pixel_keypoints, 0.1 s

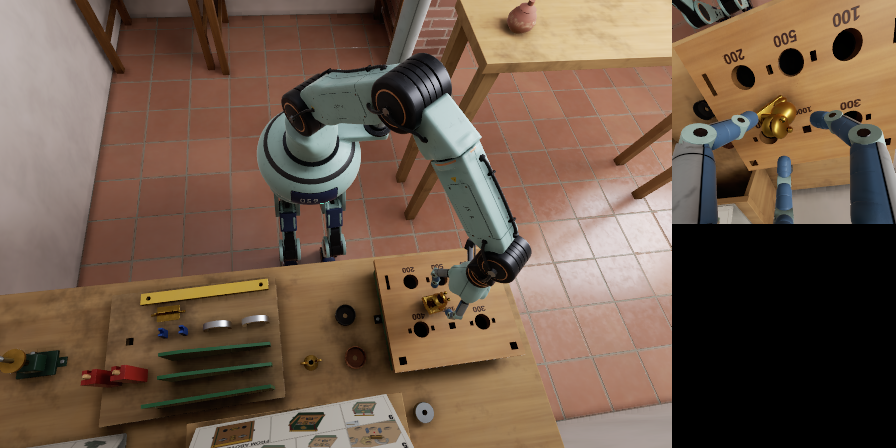R 282 176 922, -14 45 88, 77 60 -19, 67, tips 0 -42 147, 36 21 147, -36 21 147. Base. Camera 1870, 7 -43 -90

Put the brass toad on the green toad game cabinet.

R631583512594588511625624510t500500500i500500500m500500500 B500500500
